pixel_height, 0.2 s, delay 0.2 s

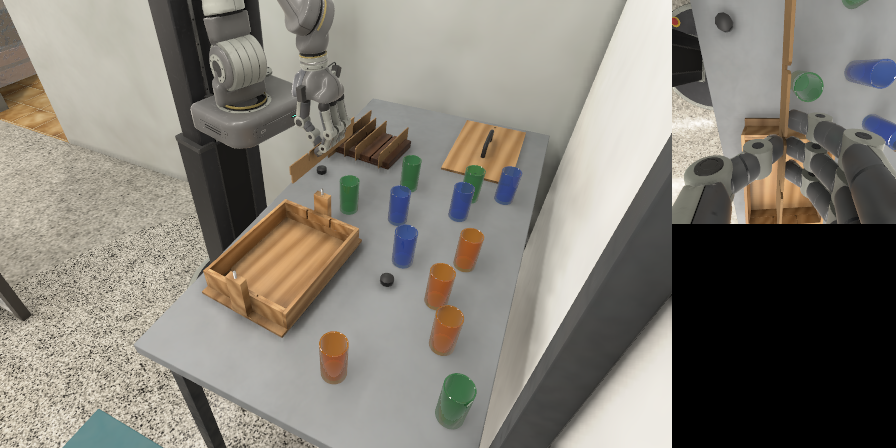R -32 523 897, 7 100 -6, 85 -9 -52, 0, tips 0 -11 175, 30 9 178, 0 9 178, -30 9 178. Base. Camera 741, 0 66 75, 100 0 0

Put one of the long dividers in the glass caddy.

R296167202499500502500t500522488i500489495m500488494r500488495 B500500500
